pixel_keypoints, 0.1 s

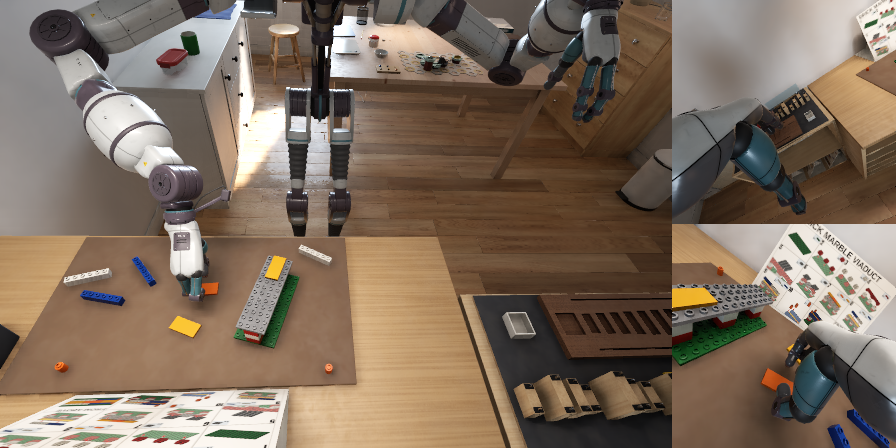R -326 148 795, -5 71 71, 12 71 -70, 19, tips 24 31 133, 25 86 135, 9 54 93. L 530 -293 754, -6 67 74, -6 -75 66, 119, tips 21 13 152, 30 -130 154, 6 -130 154. Base. Camera 748, 6 -67 -74

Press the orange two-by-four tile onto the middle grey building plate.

R354544509369581508366601508t500500500i500500500m500500500 L761226500 B500500500
